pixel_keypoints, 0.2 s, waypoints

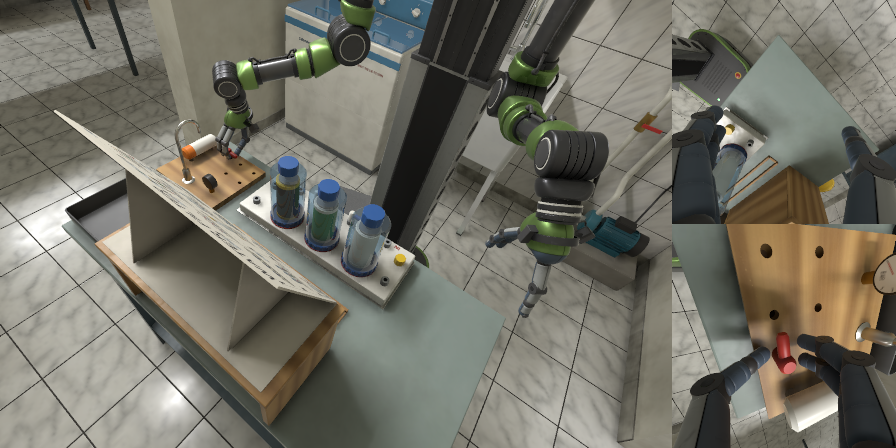R -335 -231 1071, -33 81 49, -50 29 -82, 30, tips 0 -24 145, 12 23 147, -12 23 146. L 330 93 631, -12 64 76, 4 77 -64, 126, tips 0 75 145, 12 -73 147, -12 -73 147. Base. Camera 750, 12 -64 -76

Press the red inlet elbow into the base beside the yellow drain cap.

R403338500400390496391393504t500504500i500495500m500496500 L710513500t500500500i500500500m500500500 B500500500
